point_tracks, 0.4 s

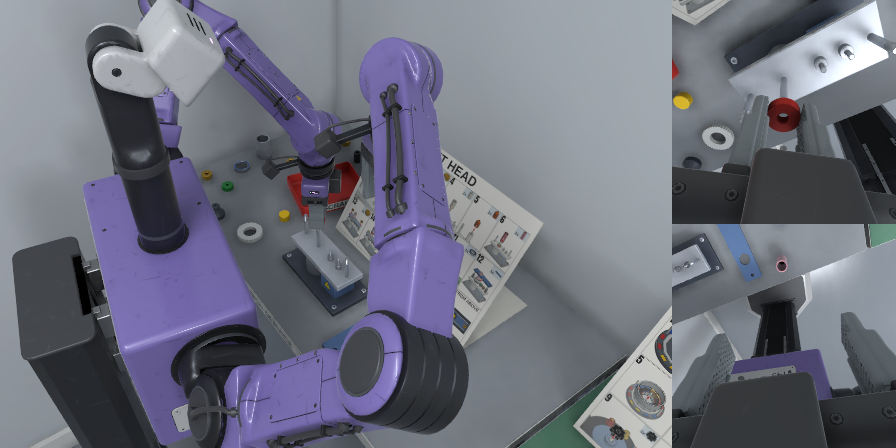R 74 -16 835, 0 72 70, 41 64 -65, 94. L -36 -14 1239, 0 72 70, -7 70 -71, 28. Base. Camera 1014, 0 -72 -70
0: (394.9, 139.5, 0.751)
1: (370.3, 186.0, 0.872)
2: (409.7, 238.2, 0.798)
10: (315.6, 169.8, 1.155)
11: (315.9, 224.1, 1.222)
12: (318.1, 207.9, 1.256)
base: (0.000, 0.000, 0.000)

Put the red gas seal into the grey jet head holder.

0: (395.0, 139.4, 0.751)
1: (370.4, 185.9, 0.872)
2: (409.7, 238.0, 0.798)
10: (315.5, 177.7, 1.169)
11: (316.4, 226.2, 1.245)
12: (317.3, 219.4, 1.259)
